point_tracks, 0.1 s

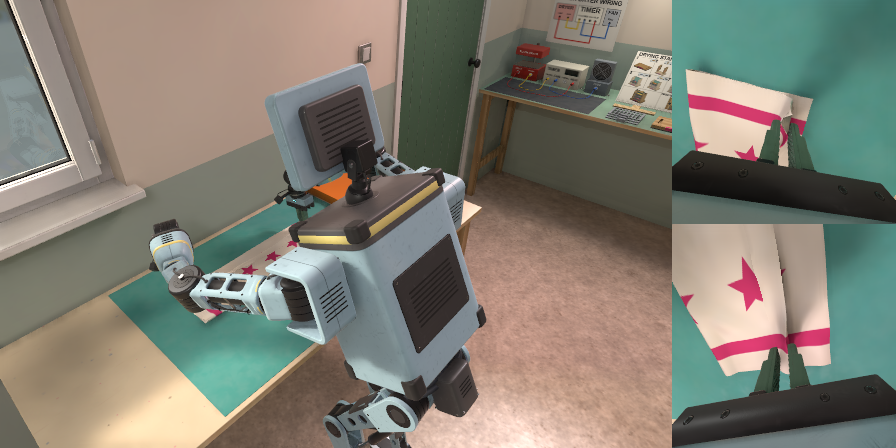R -125 -6 1818, 15 87 47, -72 -24 66, 13. L -491 205 1533, 15 87 47, -72 -24 65, 12. Base. Camera 1091, -2 -81 -58
0: (297.5, 194.0, 1.761)
1: (305.9, 222.5, 1.807)
2: (300.3, 220.5, 1.829)
10: (175.5, 254.8, 1.476)
11: (184.3, 283.5, 1.543)
12: (189.2, 286.7, 1.523)
base: (0.000, 0.000, 0.000)

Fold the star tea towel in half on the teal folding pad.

0: (297.7, 193.2, 1.757)
1: (306.9, 222.1, 1.800)
2: (298.9, 219.1, 1.830)
10: (175.4, 254.1, 1.474)
11: (182.7, 281.9, 1.547)
12: (190.0, 286.7, 1.517)
